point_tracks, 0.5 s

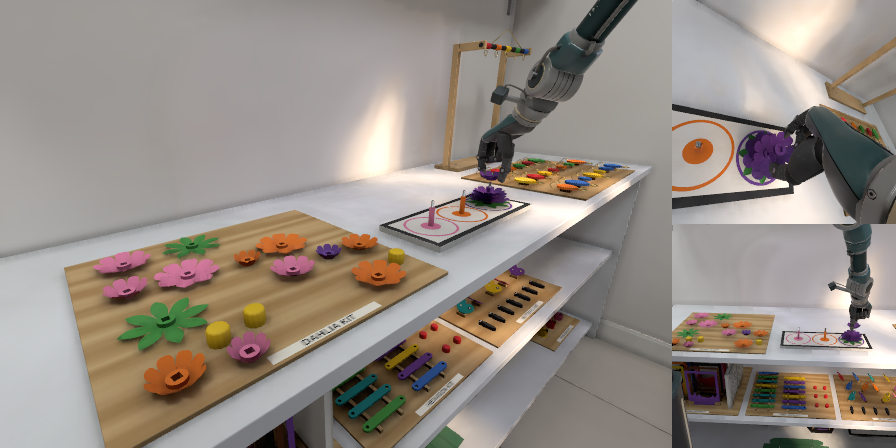R 362 -116 804, 0 94 33, -29 -31 90, 27, tips 15 17 125, 15 76 125, 6 43 69, -10 41 61, -21 40 55. Base. Camera 261, -2 -94 -35
0: (499.4, 118.7, 0.765)
1: (498.6, 174.6, 0.783)
2: (484.4, 170.9, 0.826)
3: (0.015, 0.017, 0.125)
4: (0.015, 0.076, 0.125)
5: (0.006, 0.043, 0.069)
6: (-0.010, 0.041, 0.061)
7: (-0.021, 0.040, 0.055)
base: (0.000, 0.000, 0.000)

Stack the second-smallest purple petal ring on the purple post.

0: (498.3, 121.6, 0.766)
1: (495.2, 176.8, 0.791)
2: (485.4, 174.2, 0.820)
3: (0.016, 0.021, 0.124)
4: (0.016, 0.072, 0.125)
5: (0.006, 0.043, 0.068)
6: (-0.010, 0.042, 0.061)
7: (-0.020, 0.040, 0.056)
